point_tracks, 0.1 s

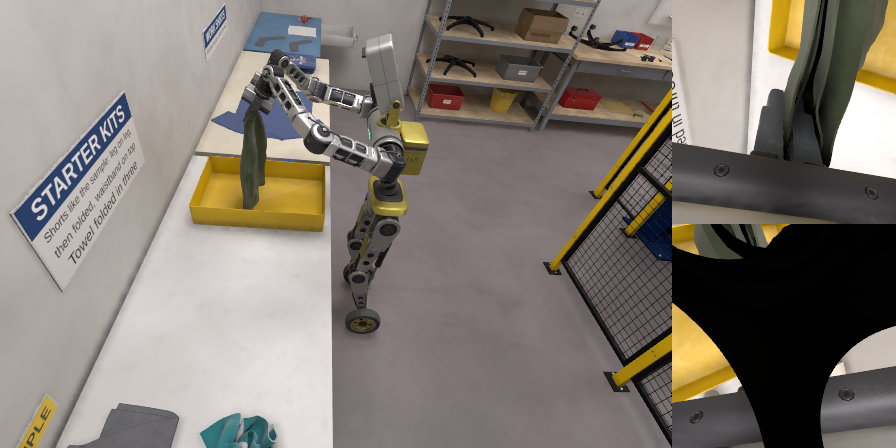R -334 -481 1514, -56 75 35, -82 -45 -34, 5. L -342 -399 1423, -57 62 54, 82 46 35, 4. Base. Camera 2010, 11 -72 -68
0: (267.6, 78.8, 1.472)
1: (255.8, 106.7, 1.518)
2: (250.2, 103.2, 1.509)
10: (260.4, 93.6, 1.359)
11: (248.6, 120.5, 1.427)
12: (243.1, 117.1, 1.419)
base: (0.000, 0.000, 0.000)

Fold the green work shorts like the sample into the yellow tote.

0: (267.6, 78.7, 1.472)
1: (255.5, 106.4, 1.517)
2: (250.6, 103.3, 1.510)
10: (260.5, 93.5, 1.358)
11: (248.8, 120.5, 1.427)
12: (243.0, 116.9, 1.419)
